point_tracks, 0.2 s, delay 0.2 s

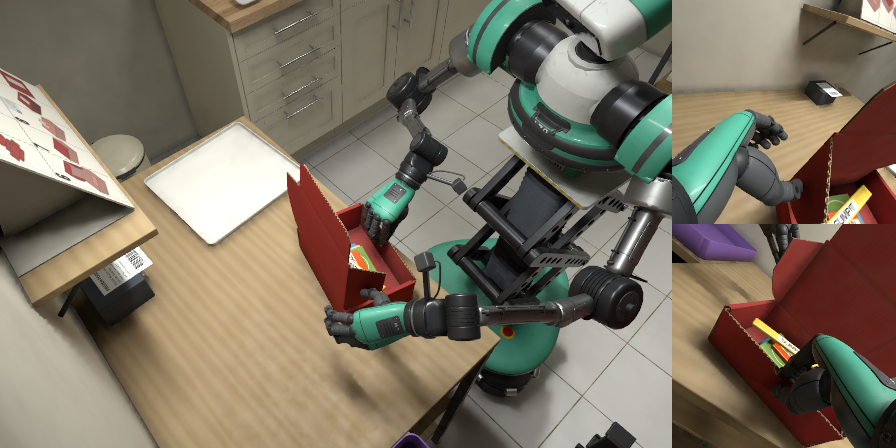R 105 35 1099, -16 73 66, -67 41 -62, 0, tips 15 37 124, 20 51 126, 5 48 123, -12 44 120, -27 47 109. L 24 144 899, -39 -15 91, 85 -42 30, 59, tips 15 -12 124, 21 -85 126, 4 -86 125, -12 -86 121, -28 -88 109. Base. Camera 1785, -3 -60 -80
0: (395.0, 197.5, 1.020)
1: (384.7, 236.9, 1.105)
2: (379.2, 240.7, 1.093)
3: (0.015, 0.037, 0.124)
4: (0.020, 0.051, 0.126)
5: (0.005, 0.048, 0.123)
6: (-0.012, 0.044, 0.120)
7: (-0.027, 0.047, 0.109)
10: (379.5, 324.1, 0.790)
11: (366.2, 291.7, 0.910)
12: (329.7, 312.0, 0.887)
13: (0.015, -0.012, 0.124)
14: (0.021, -0.085, 0.126)
15: (0.004, -0.086, 0.125)
16: (-0.012, -0.086, 0.121)
17: (-0.028, -0.088, 0.109)
base: (0.000, 0.000, 0.000)

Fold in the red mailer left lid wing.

0: (395.0, 198.7, 1.023)
1: (384.8, 237.8, 1.108)
2: (379.3, 241.6, 1.096)
3: (0.014, 0.062, 0.113)
4: (0.018, 0.029, 0.115)
5: (0.005, 0.047, 0.122)
6: (-0.011, 0.043, 0.119)
7: (-0.028, 0.048, 0.109)
10: (387.0, 320.9, 0.792)
11: (373.9, 288.2, 0.914)
12: (335.4, 309.7, 0.889)
13: (0.016, -0.006, 0.125)
14: (0.021, -0.086, 0.126)
